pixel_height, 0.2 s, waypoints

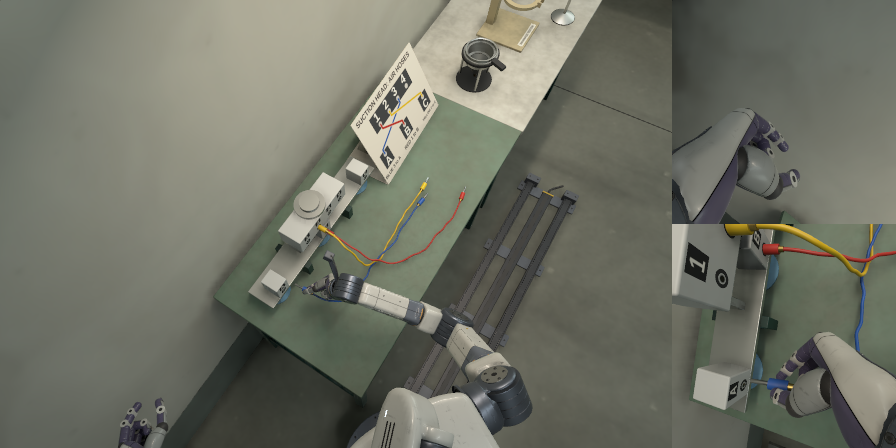R -181 1419 471, -84 53 -9, 38 71 60, 3, tips 15 33 125, 16 58 126, 7 45 63, -10 43 56, -22 41 51. L -440 982 91, -13 33 93, 99 -3 14, 15, tips 15 -25 124, 15 -68 125, 6 -44 74, -10 -40 66, -21 -39 60. Base. Camera 1549, -6 90 44, 100 7 0

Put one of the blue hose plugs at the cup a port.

R305287125500501500497t503516495i502484494r500500500l501500500 L147406568500500500501t500500500i500500500m500500500r500500500l501500500 B500500500
